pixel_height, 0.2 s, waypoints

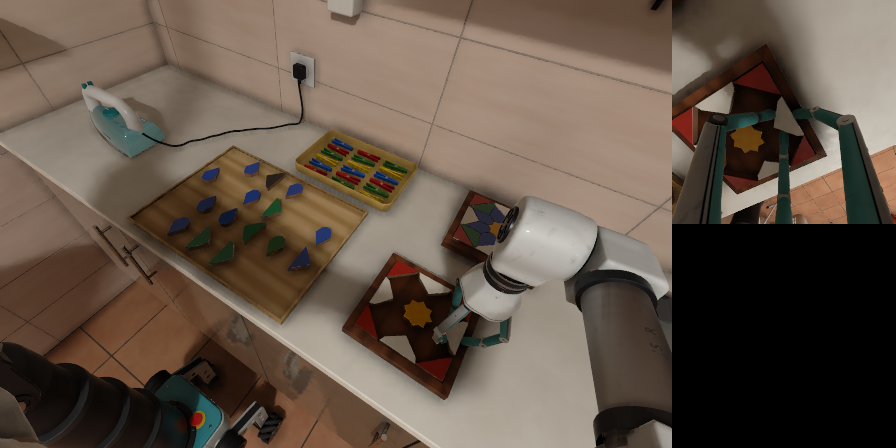R 248 564 223, 0 100 0, -6 0 -100, 29, tips 0 -21 199, 18 11 199, -18 10 200. Base. Camera 598, 4 76 64, 100 -5 0

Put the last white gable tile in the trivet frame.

R452331034500500500485t500502500i496497499m504499499 B500500500
